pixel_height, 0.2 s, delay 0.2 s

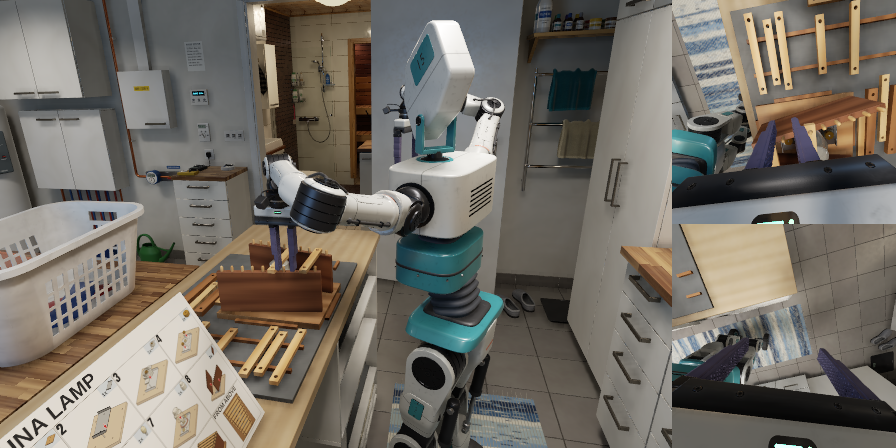R 262 325 1635, 0 100 0, 60 0 80, 128. L -145 460 1012, 0 100 1, -97 0 25, 29. Base. Camera 647, -1 33 94, 100 3 0

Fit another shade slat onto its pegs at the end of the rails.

R406161322500500500500 L255293134499499501501 B500500500
